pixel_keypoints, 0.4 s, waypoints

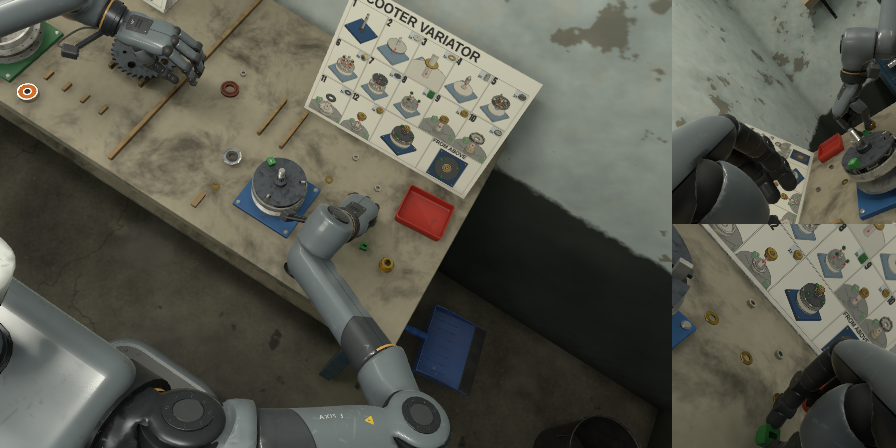R 35 8 1160, 5 44 89, 54 -77 35, 2, tips 16 32 124, 24 57 125, 6 45 64, -14 43 56. L -289 -278 1073, 37 48 80, -89 -5 44, 31, tips 17 -23 123, 26 -70 124, 6 -71 125, -15 -71 121. Base. Camera 1106, 17 -38 -91

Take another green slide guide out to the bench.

R512471523512516522516507520t503510498i499490497m500500500r500500500 L306208500338280499356278501t500500500i500501500m500500500r500500500 B500500500
